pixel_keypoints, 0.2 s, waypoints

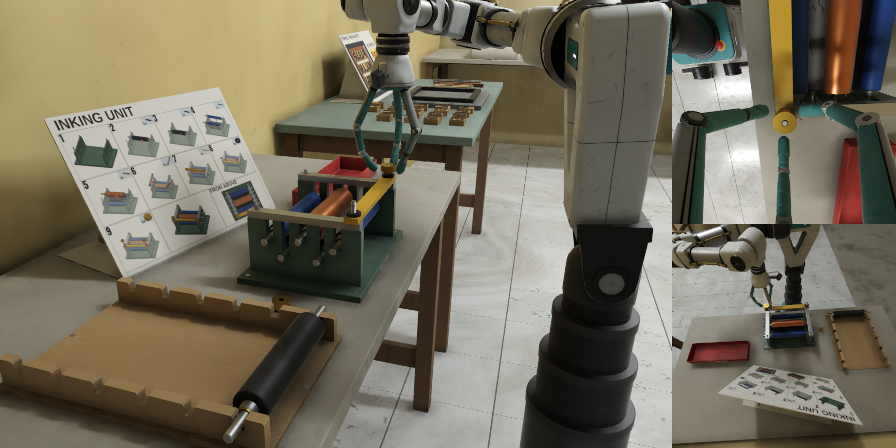R 100 -112 1097, 0 93 37, -62 -29 73, 43, tips 0 -28 199, 24 14 200, -24 13 200. Camera 457, 0 -93 -37

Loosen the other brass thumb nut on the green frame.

R554315501554418492549403508t500500500i499500500m500500500
